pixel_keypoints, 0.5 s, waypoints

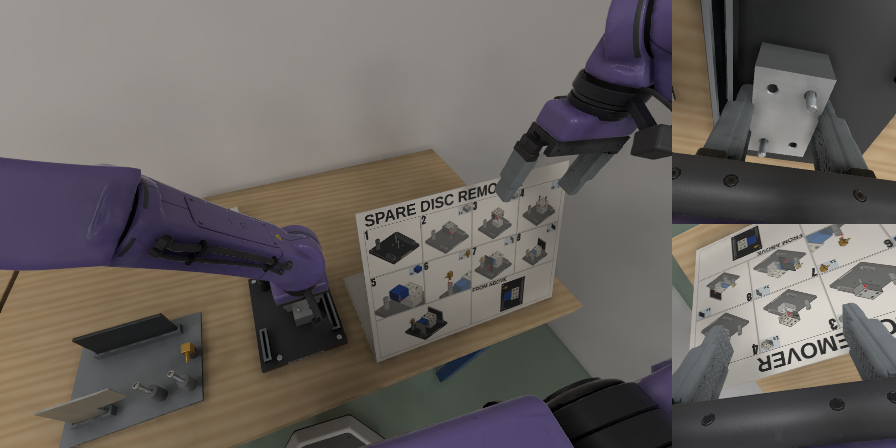R 297 -55 411, 0 65 76, -99 11 -9, 94. L -70 156 580, -6 52 85, -95 24 -21, 48. Base. Camera 578, 0 -65 -76

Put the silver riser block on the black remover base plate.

R757325499 L462580500446620497484601503 B500500500
